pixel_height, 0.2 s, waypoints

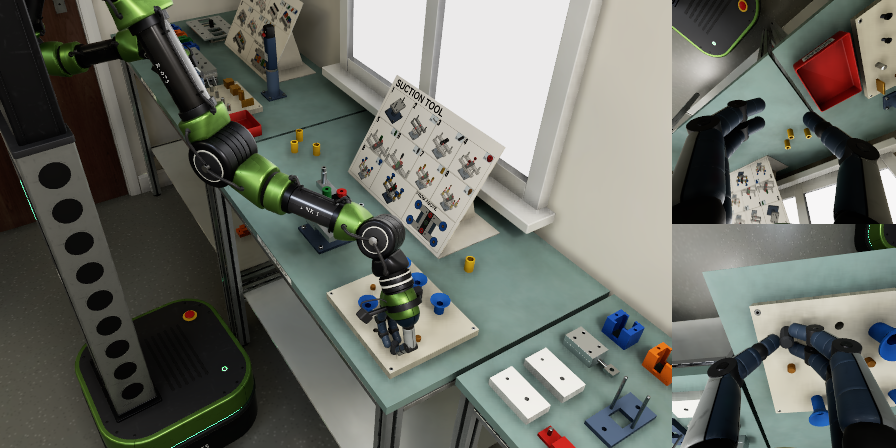R 113 923 764, 0 100 0, -49 0 87, 8, tips 0 -13 145, 12 14 147, -12 12 147. L -383 782 1511, 24 97 10, 17 -14 98, 42, tips 0 30 145, 12 -29 146, -12 -29 146. Base. Camera 970, 0 63 78, 100 1 0

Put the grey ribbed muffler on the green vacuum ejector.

R395343046500500500492t500515493i500488495m500489495 L198098188500500500501t500500500i500501500m500501500 B500500500
